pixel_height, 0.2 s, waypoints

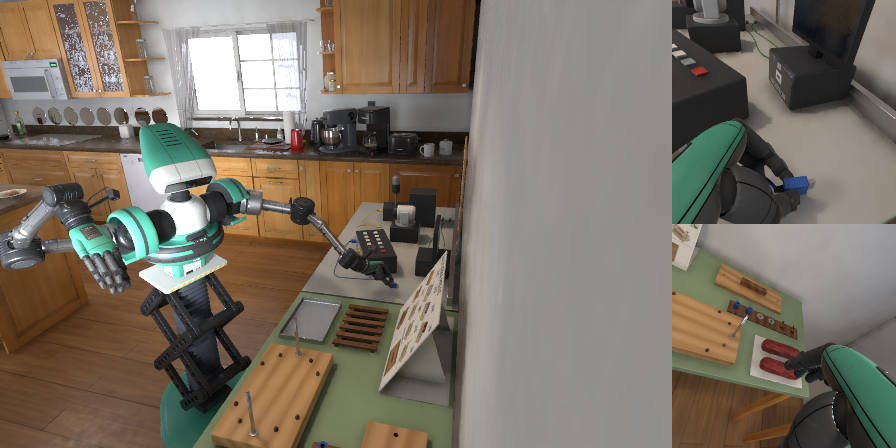R -549 480 871, 0 100 0, 80 0 -60, 96, tips 15 -12 123, 21 106 124, 4 106 125, -13 107 122, -28 104 102. L 188 854 1435, 60 76 -24, -37 0 -93, 0, tips 15 -36 124, 16 -56 125, 7 -44 65, -10 -41 58, -21 -40 52. Base. Camera 899, -1 38 92, 100 3 0

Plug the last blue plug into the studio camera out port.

R111277420 L390280055500500500500t503478491i504523490m500499498r499499499l500499499 B500500500
